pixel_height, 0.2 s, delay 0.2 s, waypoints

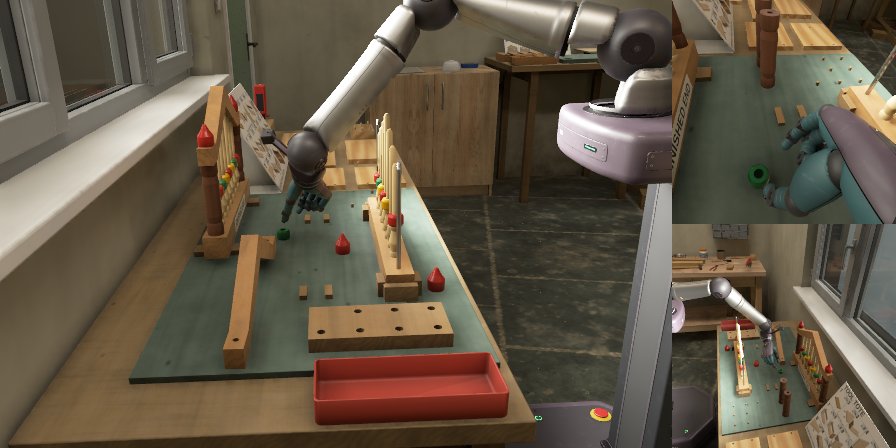R -109 433 1231, -43 87 24, 48 0 88, 27, tips 15 18 124, 15 76 126, 6 44 74, -10 40 66, -21 39 59. Base. Camera 510, -1 35 94, 100 3 0

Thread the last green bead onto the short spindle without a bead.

R291214071501501501501t500501500i500499500m500500500r500500500l500500500 B500500500
